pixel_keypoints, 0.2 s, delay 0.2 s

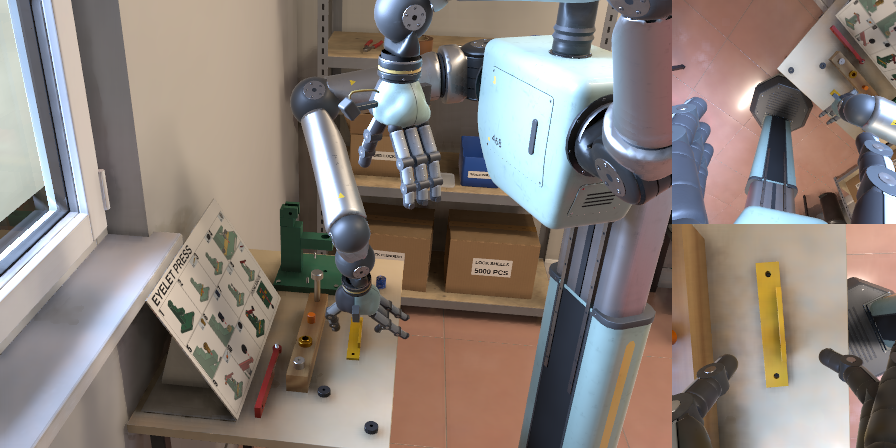R 51 222 1474, 6 67 74, 99 2 -10, 73, tips 0 -52 145, 23 98 133, 0 39 147, -23 98 133. L 83 -72 1001, -2 88 47, -50 -41 76, 126, tips 0 76 145, 23 -74 147, 0 -74 147, -23 -74 147. Base. Camera 944, 1 -88 -47

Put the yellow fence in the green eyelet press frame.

R520602500508650499537651501t500514500i500504496m500481500r500504496 L560308500
